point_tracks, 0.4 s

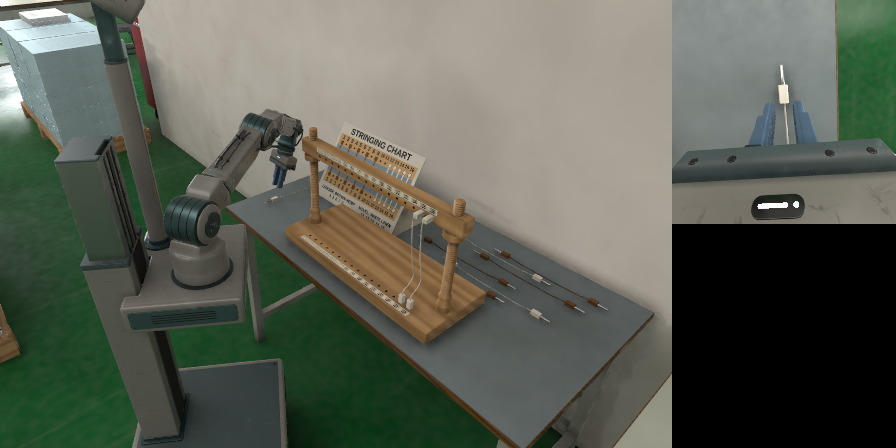R -225 -156 1885, -26 91 33, -64 -42 65, 21. Base. Camera 977, 0 -83 -55
0: (283.7, 152.8, 1.845)
1: (279.7, 184.4, 1.872)
2: (273.8, 180.6, 1.899)
base: (0.000, 0.000, 0.000)

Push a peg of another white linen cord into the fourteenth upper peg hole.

0: (282.7, 158.6, 1.853)
1: (279.1, 190.3, 1.878)
2: (272.5, 185.8, 1.908)
